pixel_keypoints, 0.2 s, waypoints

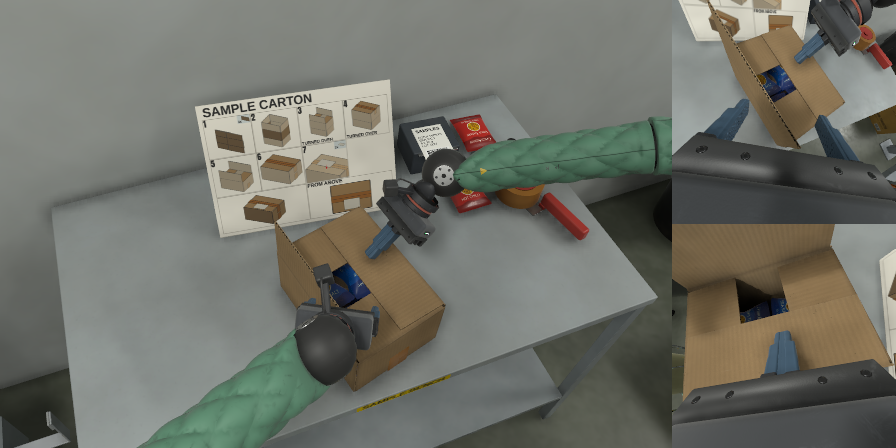R 73 54 1165, -62 71 33, -51 -69 51, 0. L 11 140 976, 14 -11 98, 99 11 -12, 93. Base. Camera 1110, 2 -60 -80

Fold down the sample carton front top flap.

R577477503540549502532535505 L494665519538642516475623516 B500500500
